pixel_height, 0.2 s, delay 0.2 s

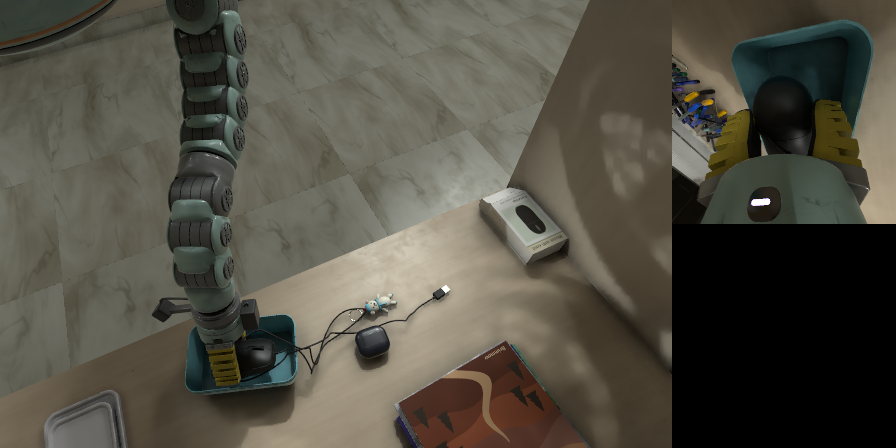R -197 686 214, 4 93 -38, -9 38 92, 56. Camera 747, -4 83 56, 100 4 0

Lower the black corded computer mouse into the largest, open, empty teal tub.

R233358051500500500491
